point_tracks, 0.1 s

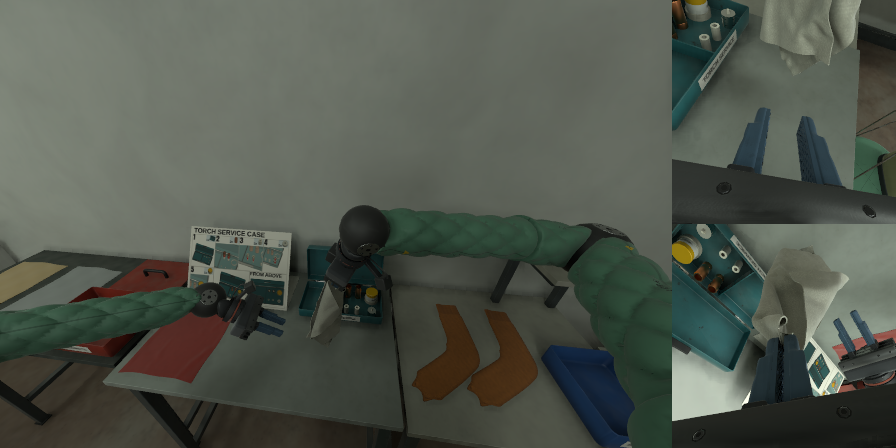R 4 141 551, -22 62 75, -49 59 -64, 3. L -164 298 650, 83 48 29, 1 50 -86, 26. Camera 723, 0 -87 -49
0: (349.6, 255.0, 0.461)
1: (338.8, 276.6, 0.559)
2: (334.2, 283.7, 0.544)
10: (239.0, 310.7, 0.615)
11: (276.7, 333.2, 0.630)
12: (280.0, 318.8, 0.670)

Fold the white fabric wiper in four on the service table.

0: (347.7, 254.8, 0.461)
1: (339.1, 275.9, 0.560)
2: (333.4, 283.3, 0.545)
10: (237.5, 314.9, 0.609)
11: (277.8, 333.7, 0.627)
12: (280.0, 319.3, 0.667)
